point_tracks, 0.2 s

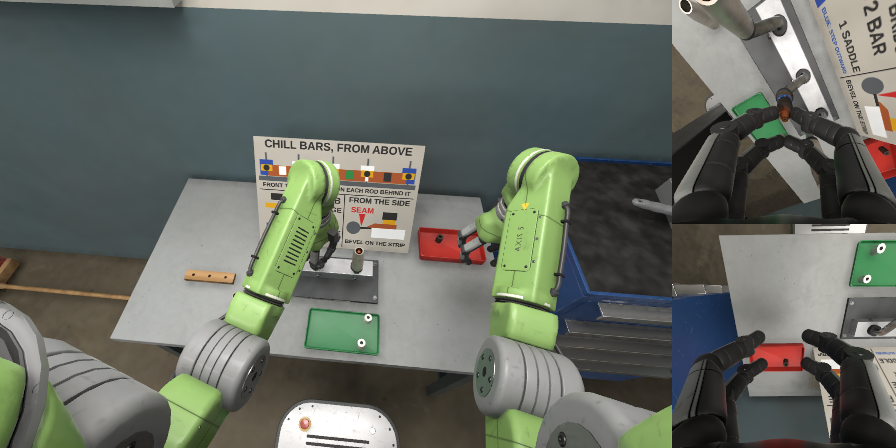R 324 68 693, 0 57 82, -100 -6 4, 40, tips 18 -28 147, 18 28 147, -18 28 146, -18 -28 146. L -40 73 745, 0 57 82, 59 -66 46, 9, tips 18 13 145, 18 -12 145, -18 -5 143, -18 7 143. Base. Head 5 55. Camera 1631, 0 -57 -82
0: (503.3, 222.6, 0.595)
1: (493.1, 254.0, 0.692)
2: (465.8, 252.2, 0.695)
3: (0.018, -0.028, 0.147)
4: (0.018, 0.028, 0.147)
5: (-0.018, 0.028, 0.146)
6: (-0.018, -0.028, 0.146)
10: (315.9, 225.0, 0.646)
11: (322.0, 249.0, 0.751)
12: (314.7, 257.4, 0.738)
13: (0.018, 0.013, 0.145)
14: (0.018, -0.012, 0.145)
15: (-0.018, -0.005, 0.143)
16: (-0.018, 0.007, 0.143)
base: (0.000, 0.000, 0.000)
head: (0.086, 0.959)

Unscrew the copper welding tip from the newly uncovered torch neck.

0: (503.2, 222.6, 0.595)
1: (493.1, 254.0, 0.692)
2: (465.8, 252.2, 0.695)
10: (316.9, 223.6, 0.647)
11: (321.1, 248.8, 0.751)
12: (317.1, 255.2, 0.741)
13: (0.018, 0.003, 0.141)
14: (0.018, 0.001, 0.140)
15: (-0.018, 0.001, 0.140)
16: (-0.018, 0.000, 0.140)
head: (0.087, 0.959)
